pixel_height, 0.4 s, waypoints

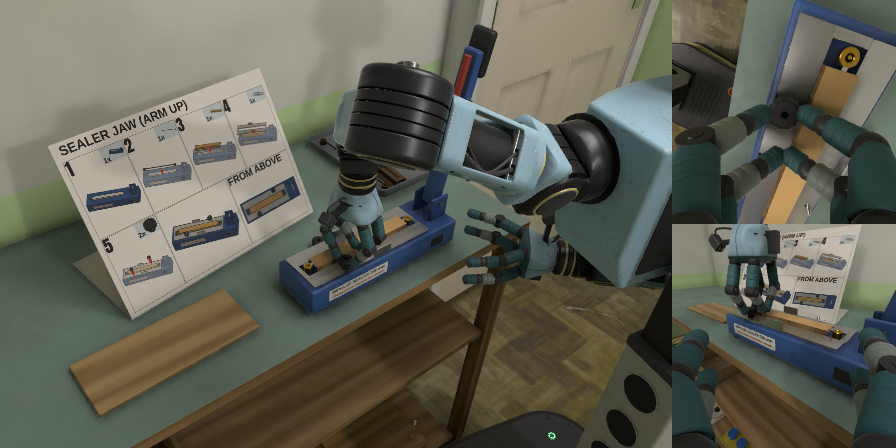R 259 665 803, -98 2 18, 18 -1 98, 112, tips 19 -66 131, 19 66 131, -19 66 131, -19 -66 131. L 53 671 788, 0 100 0, -82 0 58, 18, tips 19 17 131, 19 -17 131, -19 -6 127, -19 6 127. Base. Camera 757, 2 62 79, 100 -4 0

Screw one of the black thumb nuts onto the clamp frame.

R472245093500500500500t500500500i500500500m500500500r500500500 L356253087499571500485t500484494i500523490m500510495r500490494 B500500500
